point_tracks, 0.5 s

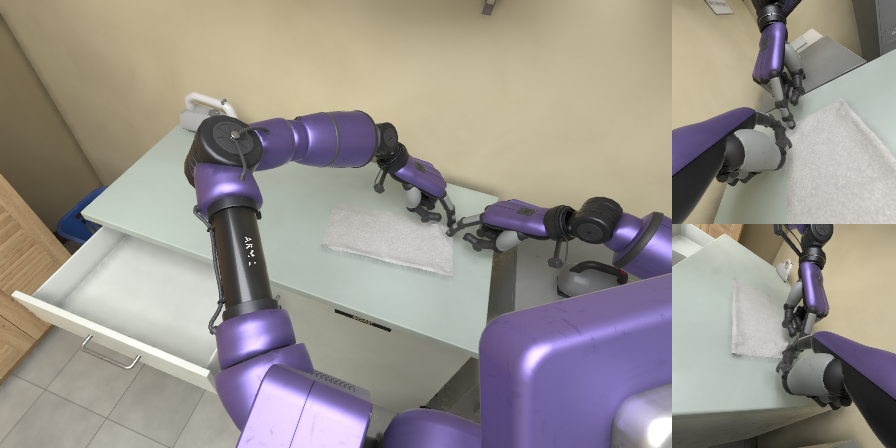R 453 86 1129, -10 60 79, -64 -65 41, 0, tips 57 137 165, 51 192 212, 10 70 112, -17 66 103, -38 65 95. L 263 -18 1202, 0 64 77, -100 1 0, 0, tips 57 -137 166, 50 -192 212, 9 -70 112, -17 -66 103, -38 -66 95. Camera 1807, 6 -64 -77
0: (499.8, 227.9, 1.034)
1: (484.7, 253.2, 1.125)
2: (479.5, 248.8, 1.134)
3: (0.057, 0.137, 0.165)
4: (0.051, 0.192, 0.212)
5: (0.010, 0.070, 0.112)
6: (-0.017, 0.066, 0.103)
7: (-0.038, 0.065, 0.095)
10: (421.9, 191.6, 1.110)
11: (412.2, 217.5, 1.202)
12: (418.3, 217.5, 1.202)
13: (0.057, -0.137, 0.166)
14: (0.050, -0.192, 0.212)
15: (0.009, -0.070, 0.112)
16: (-0.017, -0.066, 0.103)
17: (-0.038, -0.066, 0.095)

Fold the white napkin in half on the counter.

0: (500.4, 226.8, 1.031)
1: (485.2, 252.3, 1.122)
2: (480.0, 247.8, 1.131)
3: (0.058, 0.136, 0.165)
4: (0.050, 0.192, 0.212)
5: (0.010, 0.071, 0.112)
7: (-0.038, 0.066, 0.096)
10: (421.5, 187.7, 1.105)
11: (411.6, 213.9, 1.197)
12: (417.7, 213.9, 1.198)
13: (0.057, -0.137, 0.165)
14: (0.050, -0.193, 0.212)
